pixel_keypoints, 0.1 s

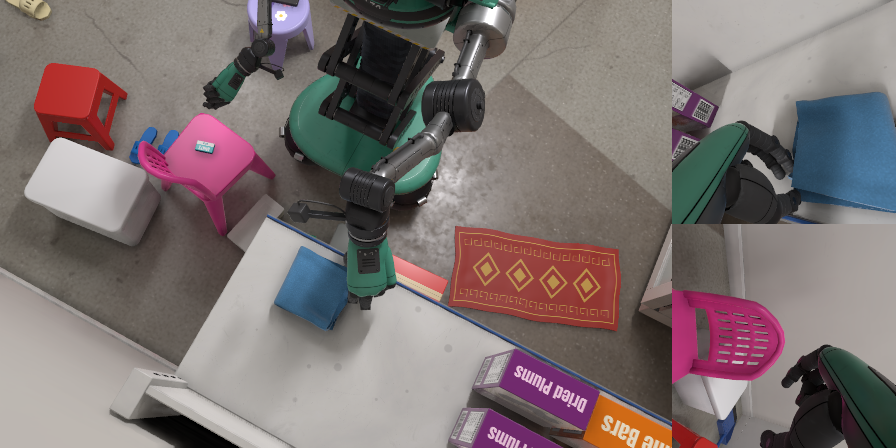R -362 -374 1779, -78 0 62, -22 94 -27, 34, tips 15 13 125, 15 80 126, 7 43 74, -10 40 66, -21 39 60. L 35 99 1055, -2 24 97, -9 -97 23, 18, tips 15 -30 125, 24 -63 126, 6 -64 126, -10 -40 66, -21 -39 60. Camera 2189, 2 -28 -96

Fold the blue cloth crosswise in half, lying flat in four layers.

R402296500376291501371319499i500501500m500500500r500500500l500500500 L524566502518571501520594503t500495500i500506500m500506500r501500500l500500500
